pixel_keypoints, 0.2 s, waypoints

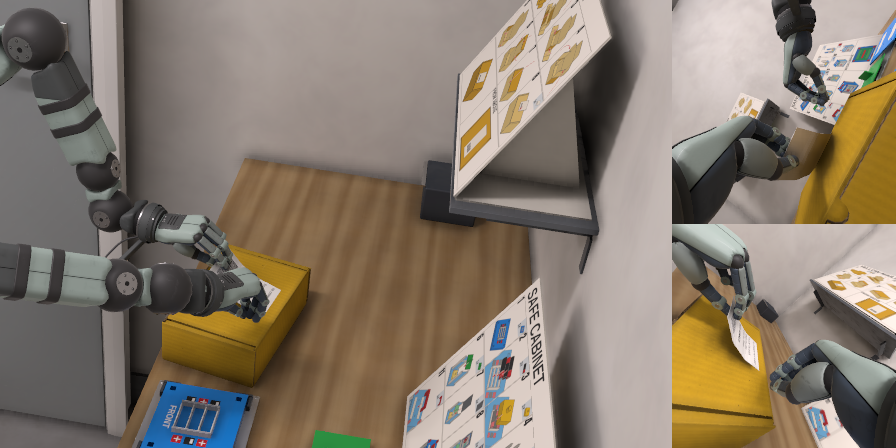R -138 130 1449, 15 62 77, 73 -60 34, 0, tips 12 35 103, 18 42 105, 4 41 105, -11 42 103. L -182 62 1537, 71 61 35, -63 34 69, 0, tips 13 -34 104, 20 -46 105, 6 -43 105, -9 -35 51. Base. Camera 1812, 10 -83 -54

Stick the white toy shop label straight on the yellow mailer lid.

R395555509408629509418617509t500503499i500497499m500499500r500501500 L327494505382565504389559504t500498499i500501500m500501499r500500500 B500500500
